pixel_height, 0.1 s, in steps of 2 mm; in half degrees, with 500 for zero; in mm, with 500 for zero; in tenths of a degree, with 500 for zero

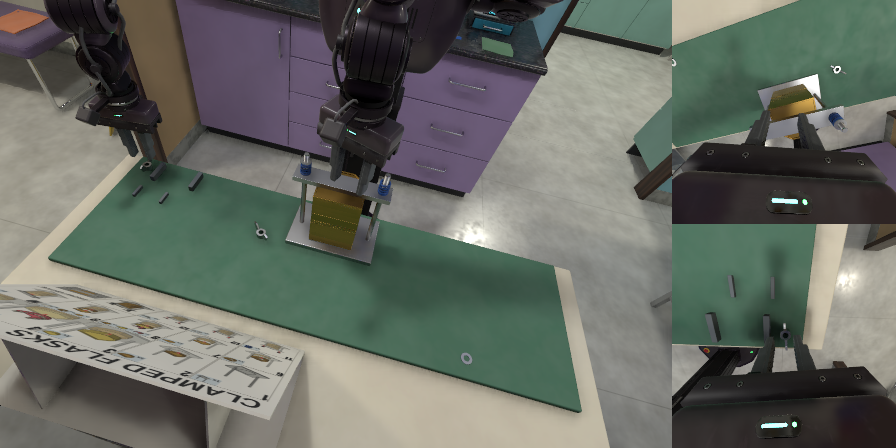R -358 543 600, 0 100 0, -99 0 12, 27. L 69 389 409, 0 100 1, -83 0 56, 40. Base. Camera 1466, 10 77 63, 99 -12 0

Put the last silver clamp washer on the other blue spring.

R141150462 L372209525499500500500 B500500500
